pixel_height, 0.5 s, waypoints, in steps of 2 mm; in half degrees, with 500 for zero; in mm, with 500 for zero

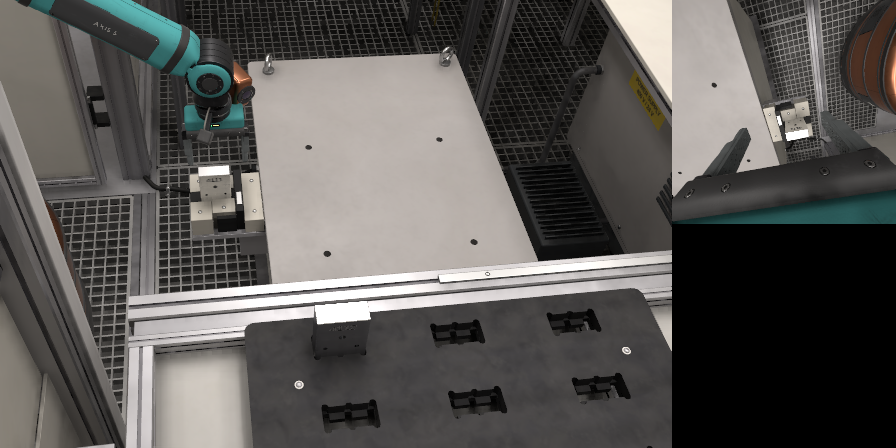R -177 1075 1075, 0 100 1, -99 0 -15, 98. Camera 1795, 5 76 64, 100 -6 0

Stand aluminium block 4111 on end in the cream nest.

R217155360499500500500
